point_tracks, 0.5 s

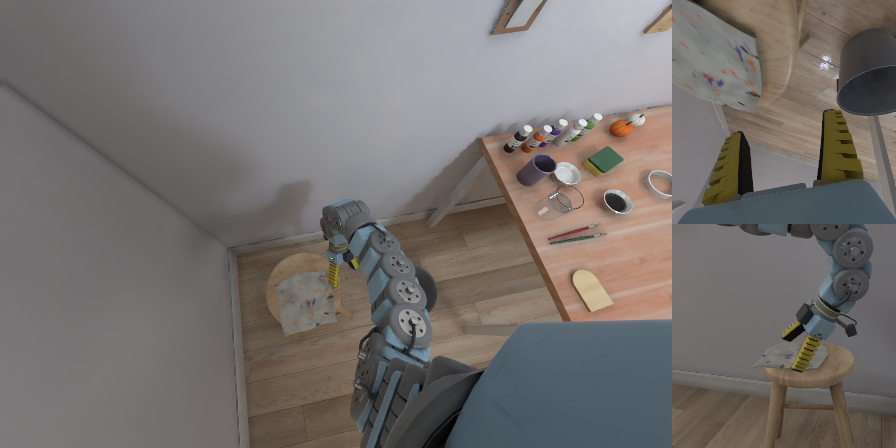R 29 188 952, 13 85 52, 68 -46 57, 86. Base. Camera 1481, 0 -36 -93
0: (338.9, 248.9, 0.890)
1: (332.8, 284.3, 0.921)
2: (352.6, 267.4, 0.982)
base: (0.000, 0.000, 0.000)

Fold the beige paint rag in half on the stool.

0: (348.4, 259.8, 0.885)
1: (329.0, 289.1, 0.924)
2: (350.9, 277.6, 0.988)
